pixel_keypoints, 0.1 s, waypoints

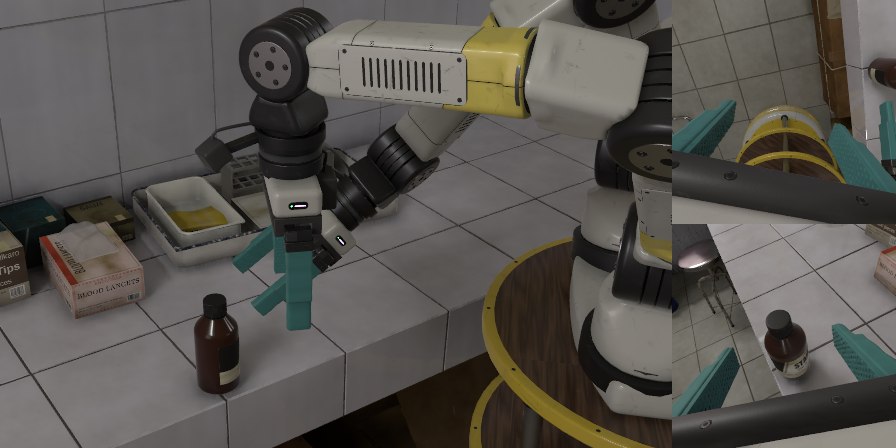R -111 78 1286, -77 64 6, -32 -46 83, 100. L -47 69 1021, -2 87 48, -17 -48 86, 100. Camera 841, 2 -88 -48

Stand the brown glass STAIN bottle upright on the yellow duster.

R480519503 L454446500448552500463643500
